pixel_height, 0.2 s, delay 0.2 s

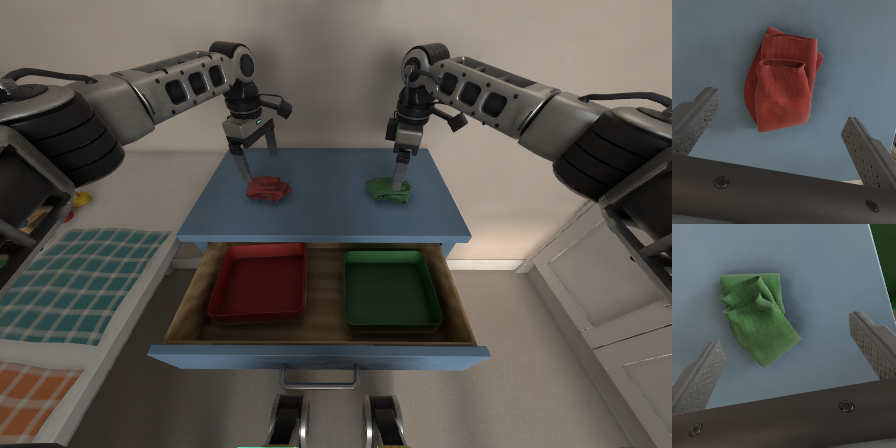R 150 318 457, -1 100 -1, -27 -1 -96, 106. L -187 321 493, 0 100 0, -33 0 -94, 106. Base. Head 0 48. Camera 556, 0 74 67, 100 0 0

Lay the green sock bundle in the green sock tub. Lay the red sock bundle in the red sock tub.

R398163236501500499500 L260162235 B500500500 E501500
